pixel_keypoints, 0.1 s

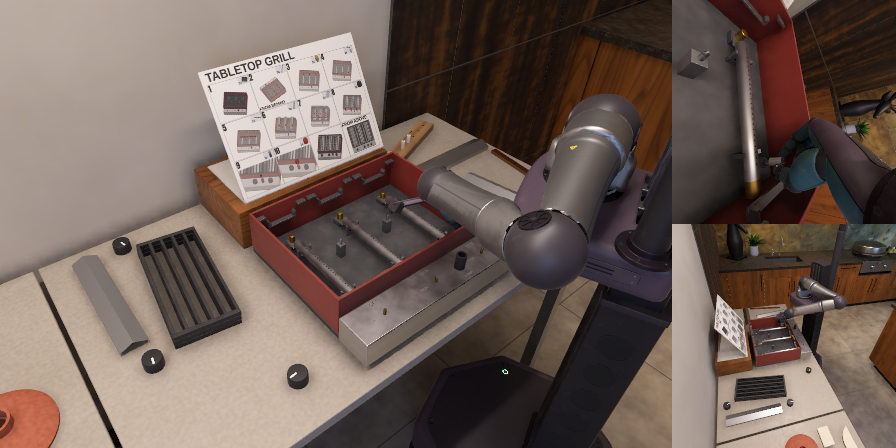R 286 1 1189, 44 70 56, 13 -67 73, 2, tips 15 35 123, 16 59 124, 7 44 68, -10 42 60, -22 41 54. Base. Camera 833, 1 -77 -64

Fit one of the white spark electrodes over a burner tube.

R606443501623503503622497499t500502500i500498499m500500500r500500500l500500500 B500500500
